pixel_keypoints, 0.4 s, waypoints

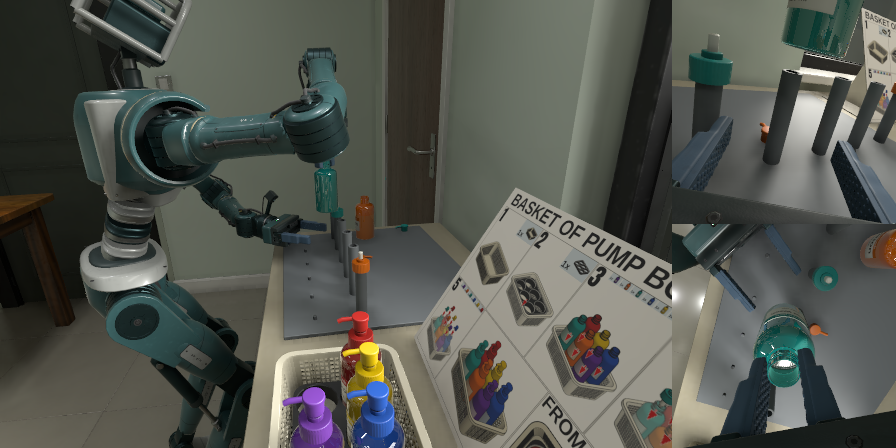R -26 -144 879, 4 94 34, 76 -25 60, 24. L -56 23 966, 91 11 -40, -41 32 -85, 80. Base. Camera 1241, -4 -94 -34

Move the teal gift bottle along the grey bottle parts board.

R471326524472406528476403517 L438504500468523500486502500
